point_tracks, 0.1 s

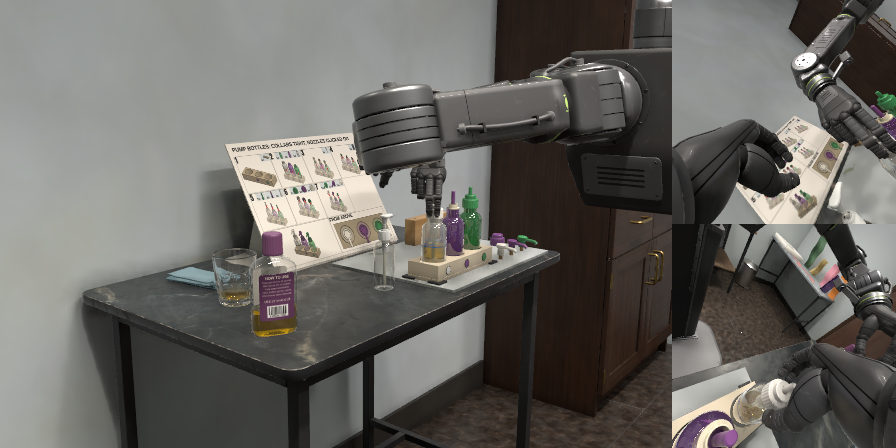R 195 -31 1374, 1 98 20, -22 20 -95, 43, tips 13 11 104, 20 67 106, 5 67 105, -8 33 55, -18 33 50. L 85 -88 1289, -7 62 78, 9 78 -62, 14, tips 13 -26 105, 17 -53 105, 4 -53 106, -11 -53 102, -23 -55 92. Base. Camera 397, -1 -98 -20
0: (435.2, 146.5, 1.350)
1: (435.1, 204.7, 1.405)
2: (432.3, 210.4, 1.344)
3: (0.013, 0.011, 0.104)
4: (0.020, 0.067, 0.106)
5: (0.005, 0.067, 0.105)
6: (-0.008, 0.033, 0.055)
7: (-0.018, 0.033, 0.050)
10: (389.3, 128.1, 1.196)
11: (381.9, 182.4, 1.278)
12: (379.5, 168.6, 1.300)
13: (0.013, -0.026, 0.105)
14: (0.017, -0.053, 0.105)
15: (0.004, -0.053, 0.106)
16: (-0.011, -0.053, 0.102)
17: (-0.023, -0.055, 0.092)
base: (0.000, 0.000, 0.000)

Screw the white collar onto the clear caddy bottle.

0: (435.3, 146.5, 1.350)
1: (435.2, 204.6, 1.405)
2: (432.3, 210.5, 1.344)
4: (0.019, 0.067, 0.106)
10: (389.2, 128.2, 1.195)
11: (381.8, 182.4, 1.278)
12: (379.4, 168.7, 1.300)
14: (0.017, -0.052, 0.105)
